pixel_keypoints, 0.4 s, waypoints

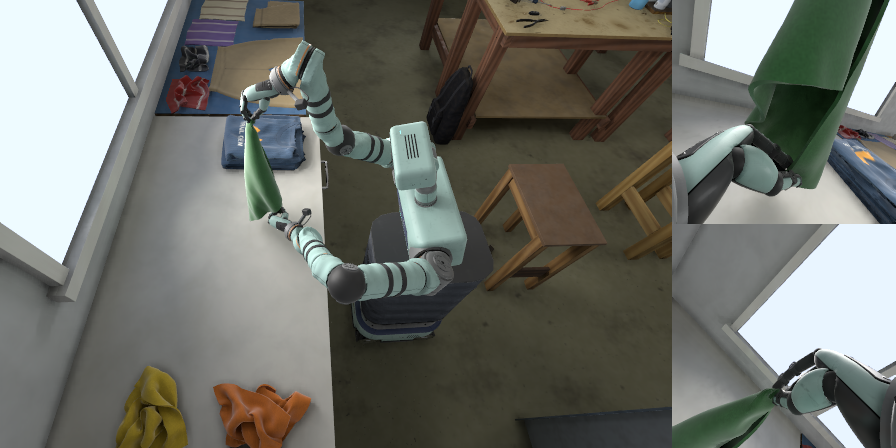R -213 -268 858, -32 52 79, -94 -11 -31, 0, tips 10 38 103, 18 48 104, 3 39 103. L -199 -50 1173, -9 -54 83, 100 -3 9, 0, tips 13 -29 105, 19 -42 105, 3 -40 105. Base. Camera 1932, 6 -53 -85

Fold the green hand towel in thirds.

R424287521421347518413345518t508531480i499481490m501494496 L437511482444480483438480483t505462478i495526484m502511493 B500500500
